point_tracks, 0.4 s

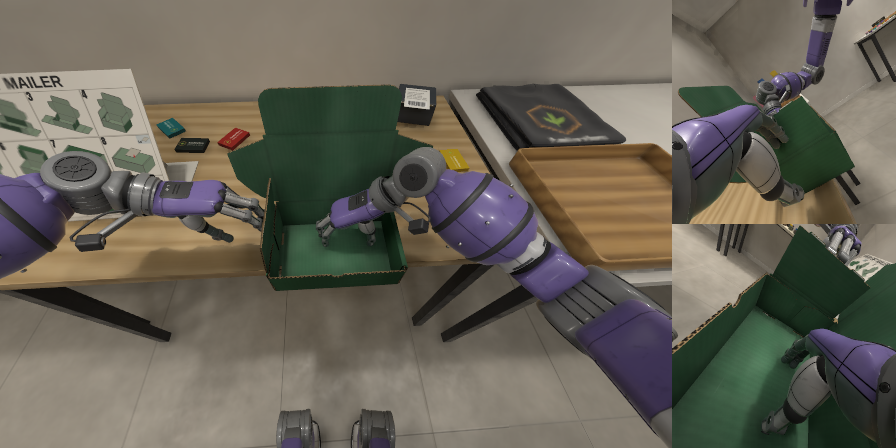R 26 36 542, -1 57 82, -100 -5 3, 81, tips 15 -2 125, 23 94 126, 6 94 124, -10 40 65. L -169 11 448, 48 47 74, -87 34 35, 64, tips 15 -7 124, 23 -86 125, 6 -85 125, -10 -40 66. Base. Head 0 55. Camera 1260, 0 -57 -82
0: (349.7, 205.0, 0.443)
1: (369.7, 240.4, 0.540)
2: (323.9, 238.1, 0.543)
3: (0.015, -0.002, 0.125)
4: (0.023, 0.094, 0.126)
5: (0.006, 0.094, 0.124)
6: (-0.010, 0.040, 0.065)
10: (179.6, 192.0, 0.359)
11: (225.7, 236.4, 0.463)
12: (259.9, 220.9, 0.433)
13: (0.015, -0.007, 0.124)
14: (0.023, -0.086, 0.125)
15: (0.006, -0.085, 0.125)
16: (-0.010, -0.040, 0.066)
base: (0.000, 0.000, 0.000)
head: (0.000, 0.959)

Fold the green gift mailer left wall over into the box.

0: (349.9, 207.1, 0.447)
1: (369.8, 242.0, 0.544)
2: (324.8, 240.0, 0.547)
3: (0.015, 0.000, 0.125)
5: (0.006, 0.095, 0.125)
10: (181.7, 192.2, 0.361)
11: (233.1, 234.2, 0.461)
12: (259.0, 221.2, 0.436)
13: (0.015, -0.012, 0.124)
14: (0.023, -0.082, 0.125)
15: (0.006, -0.083, 0.126)
16: (-0.010, -0.039, 0.066)
head: (0.003, 0.957)
